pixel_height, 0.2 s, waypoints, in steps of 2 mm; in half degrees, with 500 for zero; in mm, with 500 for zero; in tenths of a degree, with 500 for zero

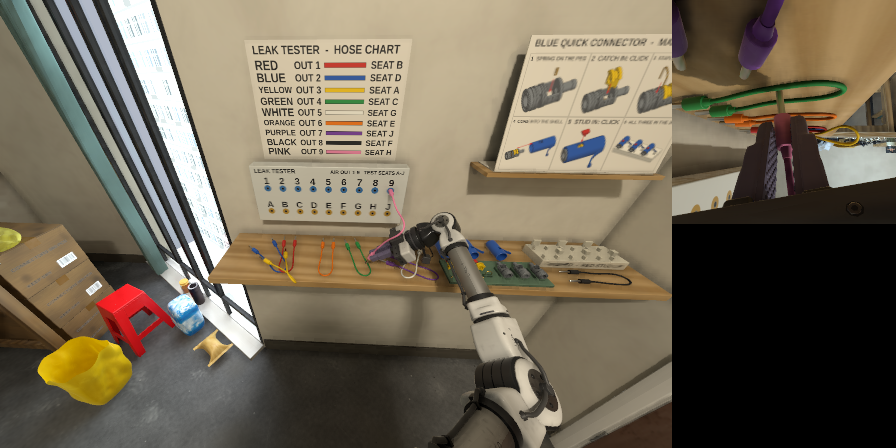R 121 468 546, -79 59 16, -5 20 -98, 13. Base. Camera 1365, 0 54 84, 100 0 0

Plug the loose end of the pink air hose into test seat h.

R373249456530507493487 B500500500
